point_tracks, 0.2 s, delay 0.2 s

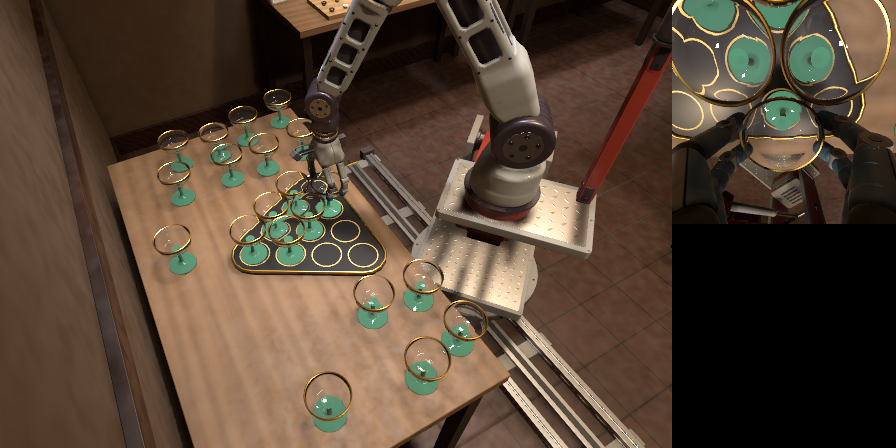R -22 -107 1201, 2 66 75, -48 -65 59, 72, tips 19 -46 146, 18 41 147, -18 41 147, -18 -45 146. Base. Camera 927, -2 -67 -75
0: (324.7, 145.1, 1.112)
1: (334.9, 192.5, 1.174)
2: (318.4, 171.3, 1.228)
3: (0.019, -0.046, 0.146)
4: (0.018, 0.041, 0.147)
5: (-0.018, 0.041, 0.147)
6: (-0.018, -0.045, 0.146)
base: (0.000, 0.000, 0.000)

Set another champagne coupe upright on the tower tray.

0: (324.8, 145.0, 1.111)
1: (335.2, 192.8, 1.173)
2: (318.2, 170.9, 1.229)
3: (0.019, -0.047, 0.146)
4: (0.018, 0.043, 0.147)
5: (-0.018, 0.043, 0.147)
6: (-0.018, -0.046, 0.146)
